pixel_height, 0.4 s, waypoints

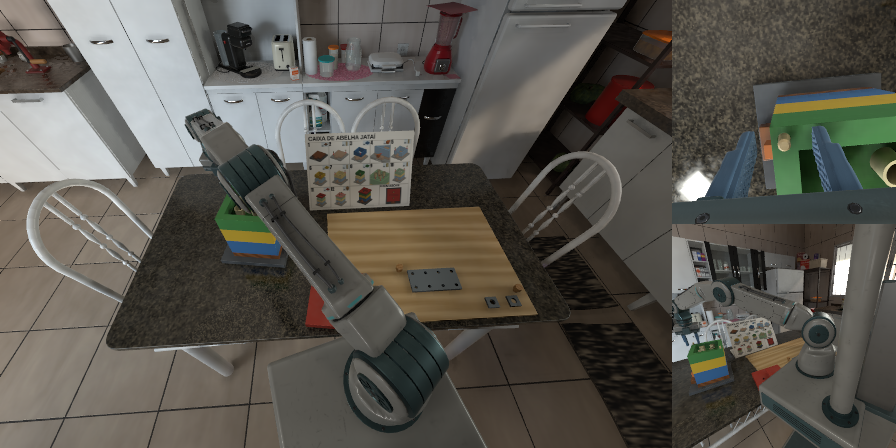R -340 602 676, 2 99 14, 100 -1 -9, 44. Base. Camera 838, 0 77 64, 100 0 0

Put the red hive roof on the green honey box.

R231175262500500501500 B500500500
